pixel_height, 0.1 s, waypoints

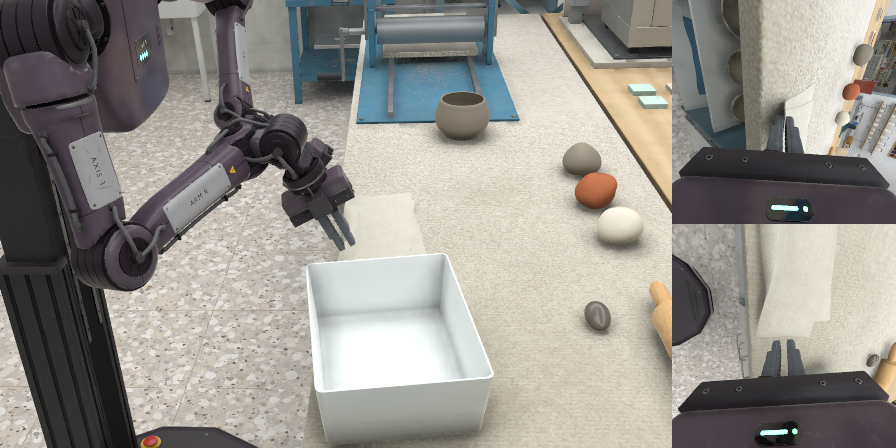R -16 649 1140, 42 91 4, 90 -42 8, 8. L -10 698 1416, 78 62 -5, 62 -78 -4, 3. Camera 721, -2 48 88, 100 5 0

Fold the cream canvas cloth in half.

R350240072498500509501 L345193023500500500503
